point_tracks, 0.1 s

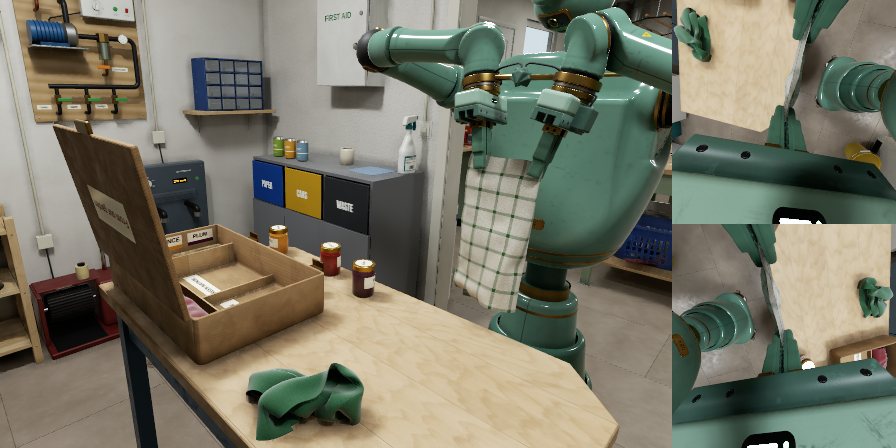R 265 -112 785, 1 100 3, -72 2 -69, 2. L 334 -89 714, -28 91 32, 72 -2 70, 2. Base. Camera 438, 1 -95 -30
0: (480.6, 95.1, 0.781)
1: (483.3, 161.9, 0.793)
2: (477.3, 160.9, 0.777)
10: (568.8, 97.0, 0.675)
11: (538.7, 169.7, 0.721)
12: (533.4, 168.8, 0.706)
base: (0.000, 0.000, 0.000)

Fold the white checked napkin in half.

0: (484.1, 102.6, 0.796)
1: (487.1, 168.0, 0.809)
2: (481.8, 167.6, 0.795)
10: (571.2, 105.9, 0.690)
11: (542.2, 176.3, 0.738)
12: (537.3, 176.1, 0.724)
